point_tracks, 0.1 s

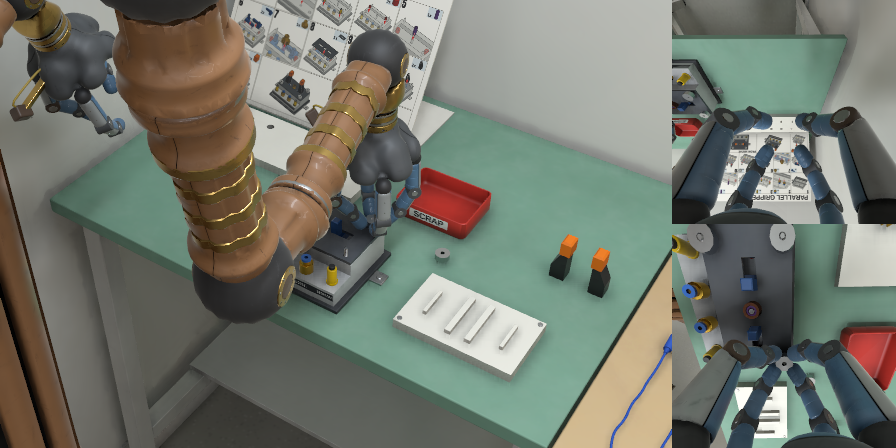R 57 -9 1561, 0 75 66, 98 -12 14, 18, tips 0 -18 178, 19 0 177, 0 19 177, -19 0 177. L -336 -182 1542, 26 41 87, -94 33 12, 50, tips 0 35 179, 35 0 179, 0 -35 179, -34 0 179. Base. Camera 1102, 0 -75 -66
0: (374.1, 154.5, 1.481)
1: (360.1, 218.4, 1.558)
2: (384.3, 215.4, 1.564)
3: (0.000, -0.018, 0.178)
4: (0.019, 0.000, 0.177)
5: (0.000, 0.019, 0.177)
6: (-0.019, 0.000, 0.177)
10: (73.0, 58.2, 1.437)
11: (90.4, 110.2, 1.546)
12: (132.6, 94.3, 1.538)
13: (0.000, 0.035, 0.179)
14: (0.035, 0.000, 0.179)
15: (0.000, -0.035, 0.179)
16: (-0.034, 0.000, 0.179)
base: (0.000, 0.000, 0.000)

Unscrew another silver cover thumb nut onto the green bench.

0: (374.0, 153.8, 1.480)
1: (365.8, 219.1, 1.555)
2: (377.9, 213.5, 1.565)
3: (0.000, -0.008, 0.172)
4: (0.005, -0.001, 0.169)
5: (0.000, 0.004, 0.169)
6: (-0.006, 0.001, 0.170)
10: (73.1, 58.2, 1.437)
11: (90.6, 110.1, 1.546)
12: (132.5, 94.4, 1.538)
13: (0.000, 0.034, 0.178)
14: (0.035, 0.000, 0.178)
15: (0.000, -0.034, 0.178)
16: (-0.034, 0.000, 0.178)
